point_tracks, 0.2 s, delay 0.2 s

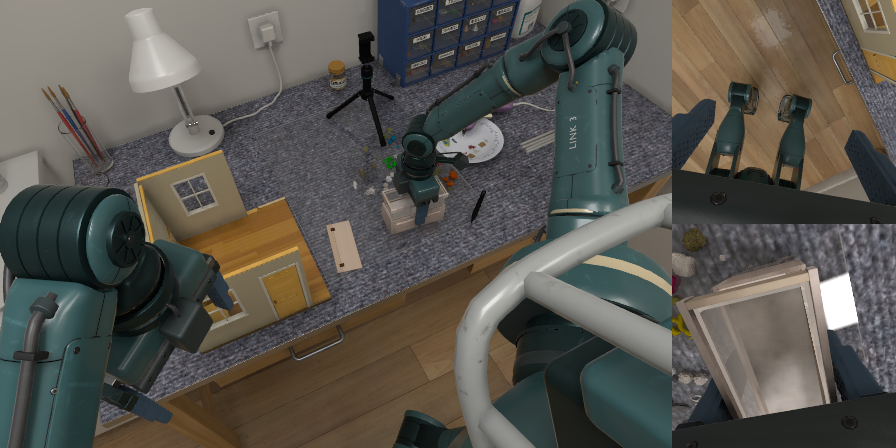R 170 -36 962, 7 59 81, 30 76 -58, 62. L -145 129 439, 7 58 81, 36 -77 52, 110. Camera 810, -7 -58 -81
0: (416.9, 168.7, 0.865)
1: (405.0, 193.0, 0.985)
2: (419.8, 220.4, 0.938)
10: (138.7, 298.1, 0.342)
11: (222.7, 295.5, 0.473)
12: (153.5, 416.3, 0.405)

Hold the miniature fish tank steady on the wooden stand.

0: (417.0, 168.1, 0.863)
1: (406.0, 194.2, 0.981)
2: (419.0, 218.0, 0.939)
10: (138.6, 298.1, 0.342)
11: (222.7, 295.5, 0.473)
12: (153.4, 416.3, 0.405)
